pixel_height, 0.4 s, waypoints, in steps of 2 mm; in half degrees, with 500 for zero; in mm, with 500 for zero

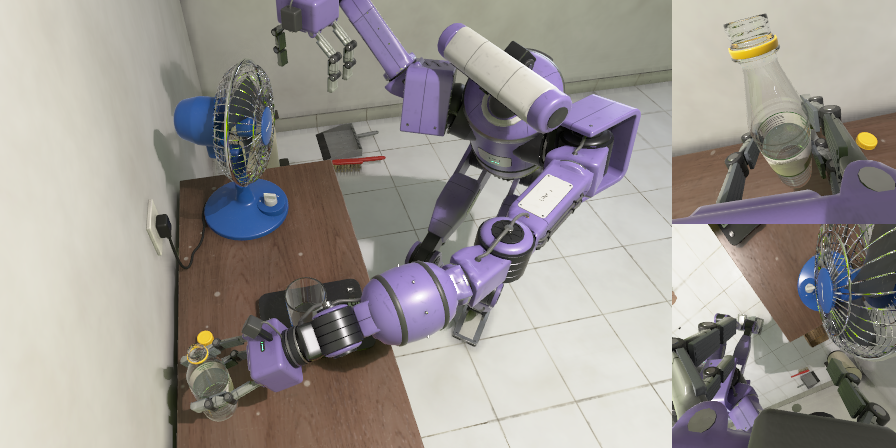R -52 501 865, 0 100 0, -84 0 54, 128. L -222 763 332, -90 39 -18, -20 -1 98, 58. Camera 1662, 0 74 67, 100 0 0

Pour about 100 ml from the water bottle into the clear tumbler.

R310073580500500500501 L210352468517505501481
